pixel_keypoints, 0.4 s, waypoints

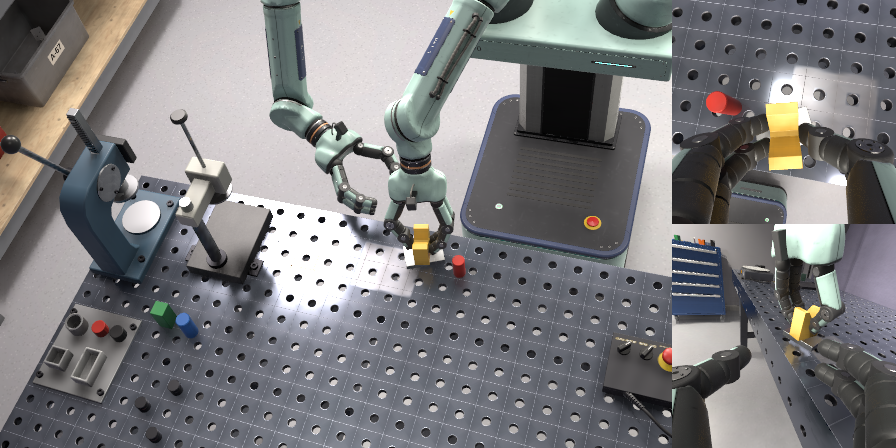R 101 -73 1776, 72 65 -26, -69 61 -38, 75, tips 0 -49 177, 15 48 178, -15 48 178. L 175 34 1698, 12 81 57, -98 0 21, 24, tips 0 25 176, 15 -22 178, -15 -22 178. Camera 1492, -17 -55 -82

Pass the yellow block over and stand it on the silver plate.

R506395500560429499532466501t500500500i500499500m500499500 L580450500571523500596523499t500501500i500499500m500499500
